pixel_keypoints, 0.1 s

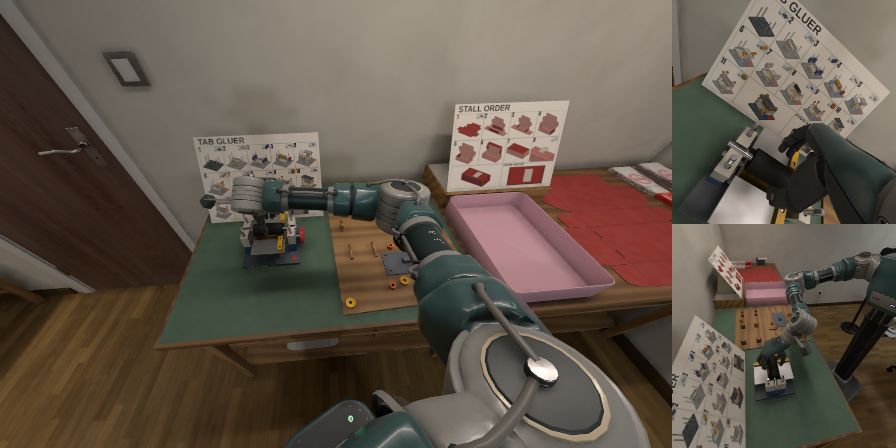R -212 -3 691, -2 68 73, -8 -73 68, 51, tips 15 13 124, 24 80 126, 6 80 125, -10 41 64, -22 40 58. Base. Head -30 47. Camera 620, 0 -68 -73

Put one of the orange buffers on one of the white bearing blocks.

R432435489439495490439471490t500500500i500500500m500500500r500499501l501500500 B500500500
